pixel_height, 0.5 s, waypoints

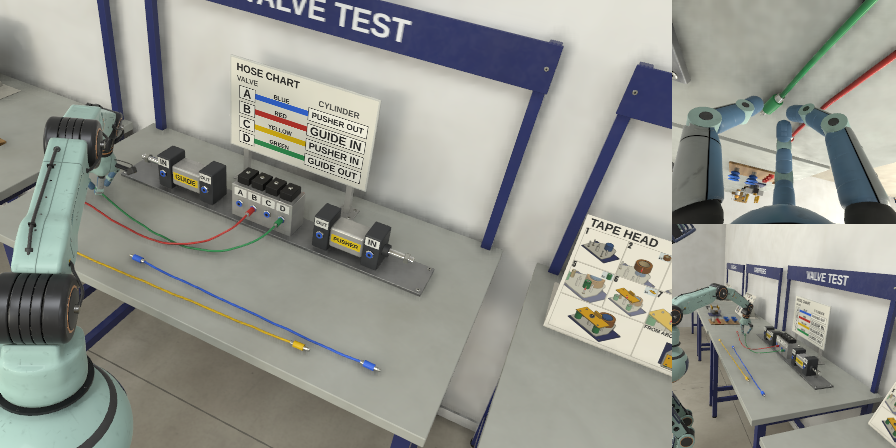R -595 996 1401, -27 95 17, -58 -2 -82, 22, tips 0 -34 147, 10 6 146, -10 6 147. Base. Camera 1032, 6 60 80, 99 -11 0

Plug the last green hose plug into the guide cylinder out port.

R096190019t500500500i500499500m500500500 B500500500
